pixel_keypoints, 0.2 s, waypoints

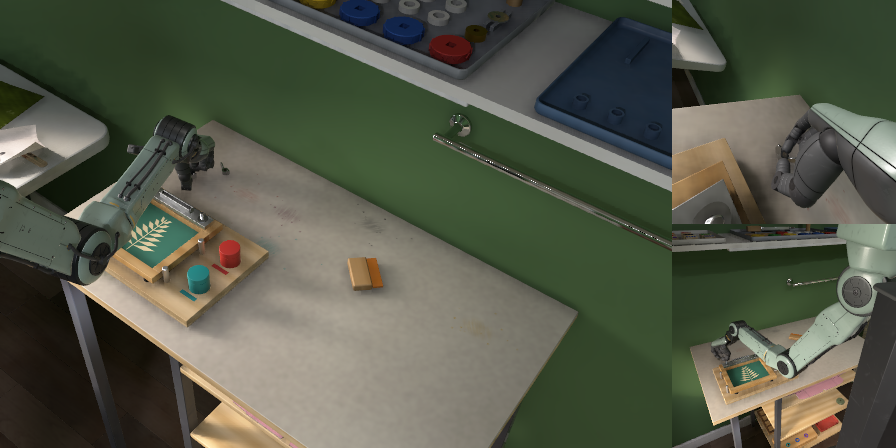R -334 -102 1736, -5 70 71, 12 -70 70, 3, tips 22 40 128, 25 69 131, 8 54 77, -13 51 68. Base. Camera 1148, 5 -72 -69

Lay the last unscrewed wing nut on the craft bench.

R351377502355440504356434501t500504499i500496499m500500499r500500501 B500500500
